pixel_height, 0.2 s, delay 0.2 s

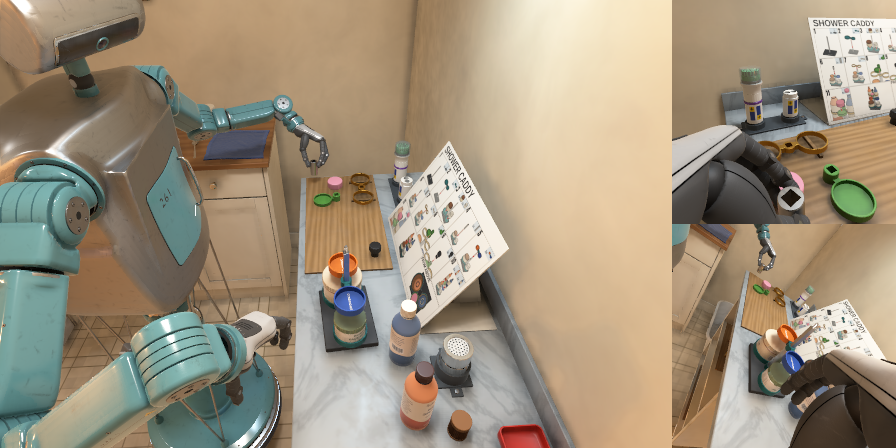R -130 535 306, 0 100 0, 46 0 89, 85, tips 15 -3 124, 22 97 125, 4 97 125. L -92 698 1139, 1 77 -64, -100 0 -2, 18, tips 16 -28 124, 21 -61 126, 3 -62 125. Base. Camera 787, -2 65 76, 100 3 0

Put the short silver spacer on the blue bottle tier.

R257366252500500500501t500500500i500500500m500500500 L316164137499505500485t501489498i499507498m500505498 B500500500
